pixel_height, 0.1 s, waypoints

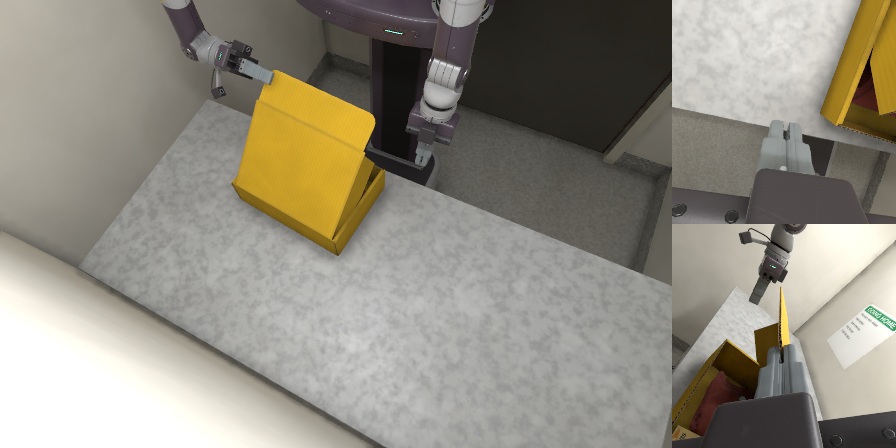R -218 760 712, 84 -1 -54, -31 -82 -47, 2. L 123 841 531, -14 96 -23, -91 -3 42, 4. Base. Camera 1047, -8 91 41, 100 8 0

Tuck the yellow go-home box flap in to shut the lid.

R272078271476500516500 L422157206500500501503 B501500500
